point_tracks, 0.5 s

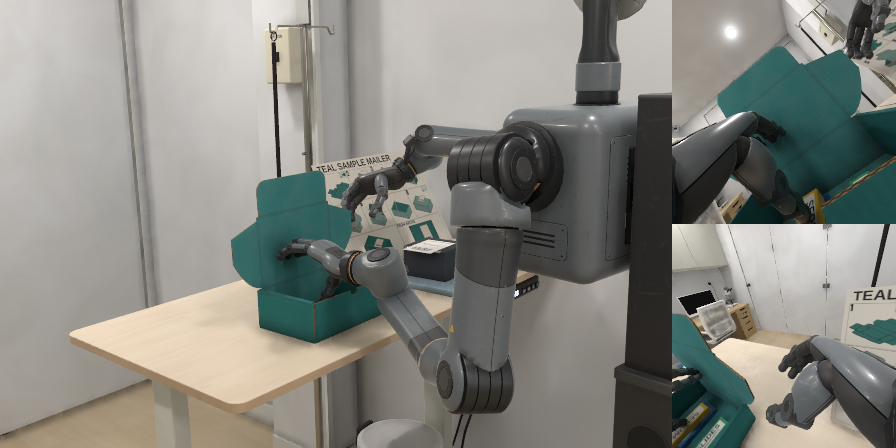R 56 -31 1715, -34 82 -46, -86 -7 51, 50, tips 16 13 124, 27 80 125, 6 80 124, -16 80 121. L -55 107 1501, -52 57 64, 51 80 -30, 96, tips 17 12 122, 29 -105 124, 6 -107 125, -18 -107 121. Base. Camera 1392, -3 -98 -21
0: (375.7, 169.0, 1.770)
1: (372.7, 210.8, 1.697)
2: (346.0, 208.8, 1.733)
3: (0.016, 0.013, 0.124)
4: (0.027, 0.080, 0.125)
5: (0.006, 0.080, 0.124)
6: (-0.016, 0.080, 0.121)
10: (338.7, 243.2, 1.424)
11: (322.4, 299.8, 1.483)
12: (293.5, 252.5, 1.518)
13: (0.017, 0.012, 0.122)
14: (0.029, -0.105, 0.124)
15: (0.006, -0.107, 0.125)
16: (-0.018, -0.107, 0.121)
base: (0.000, 0.000, 0.000)

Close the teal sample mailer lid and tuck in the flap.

0: (347.1, 174.2, 1.752)
1: (342.9, 217.1, 1.680)
2: (316.5, 214.7, 1.716)
3: (0.017, 0.013, 0.124)
4: (0.027, 0.079, 0.125)
10: (338.3, 250.1, 1.426)
11: (322.0, 306.5, 1.485)
12: (293.4, 259.1, 1.521)
13: (0.017, 0.016, 0.120)
14: (0.029, -0.106, 0.124)
base: (0.000, 0.000, 0.001)
